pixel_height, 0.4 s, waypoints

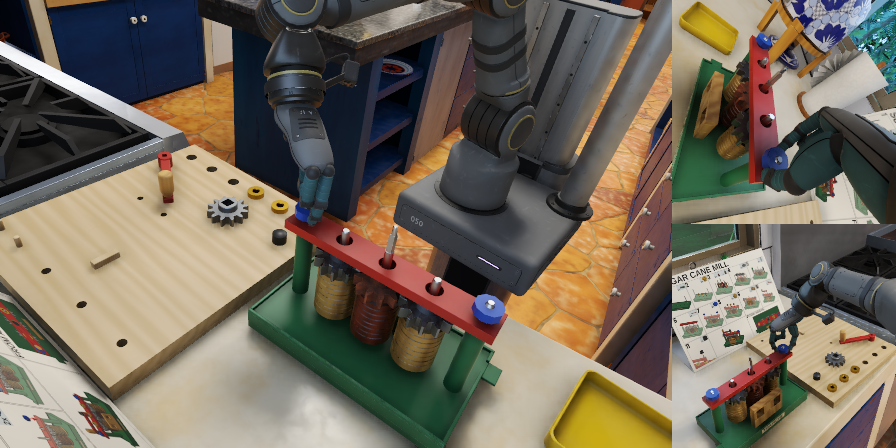R 4 309 428, -1 100 -1, 28 0 -96, 14, tips 14 20 104, 13 56 105, 6 37 52. Base. Camera 471, 7 61 79, 99 -11 0

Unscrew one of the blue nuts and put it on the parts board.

R308207162501432500486t499511497i501490497m500500500 B500500500
